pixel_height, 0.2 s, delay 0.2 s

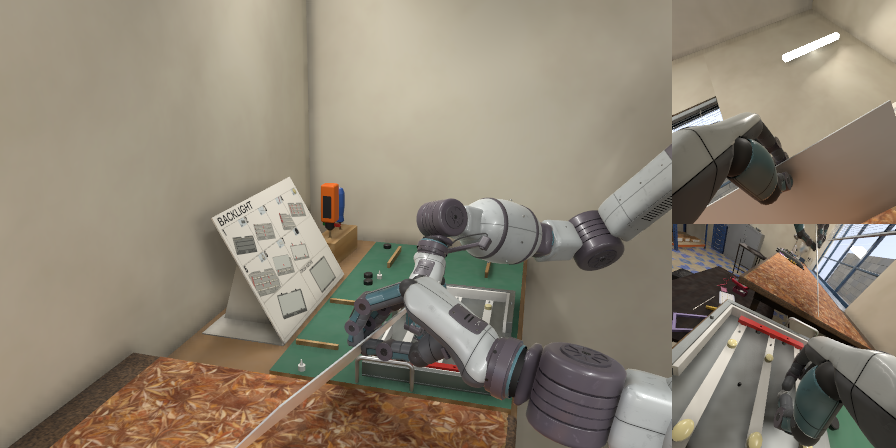R 176 577 1147, 0 100 -1, -54 0 -84, 0, tips 24 43 133, 27 70 135, 9 56 79. L 37 349 697, -73 50 46, 42 87 -27, 0, tips 21 -46 152, 30 -62 153, 5 -63 153. Base. Camera 599, 0 28 96, 100 1 0

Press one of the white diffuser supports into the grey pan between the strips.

R424336022500500500501t500499500i500501500m500500500 L368334252500500501500t503476491i499521489m501509495 B500500500
